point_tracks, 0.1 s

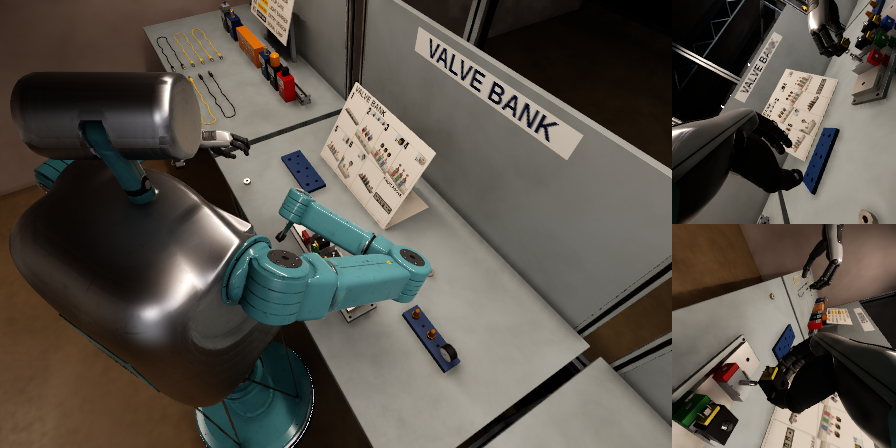R -72 -31 1071, 40 37 84, -48 -70 54, 22, tips 15 29 124, 24 66 126, 7 66 125. L -309 -226 1187, 41 24 88, -90 27 34, 35, tips 15 -22 124, 24 -71 125, 7 -72 126. Base. Camera 977, 0 -61 -79
0: (289.0, 194.0, 0.970)
1: (313.2, 217.2, 1.059)
2: (306.8, 207.2, 1.082)
3: (0.015, 0.029, 0.124)
4: (0.024, 0.066, 0.126)
5: (0.007, 0.066, 0.125)
10: (211.9, 135.4, 1.082)
11: (231.3, 155.0, 1.197)
12: (245.2, 149.3, 1.178)
13: (0.015, -0.022, 0.124)
14: (0.024, -0.071, 0.125)
15: (0.007, -0.072, 0.126)
base: (0.000, 0.000, 0.000)

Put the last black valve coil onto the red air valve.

0: (289.6, 196.9, 0.978)
1: (312.3, 217.7, 1.072)
2: (308.0, 211.3, 1.087)
3: (0.016, 0.052, 0.116)
4: (0.022, 0.053, 0.122)
5: (0.006, 0.053, 0.121)
10: (211.9, 135.5, 1.082)
11: (231.4, 155.2, 1.197)
12: (245.2, 149.4, 1.178)
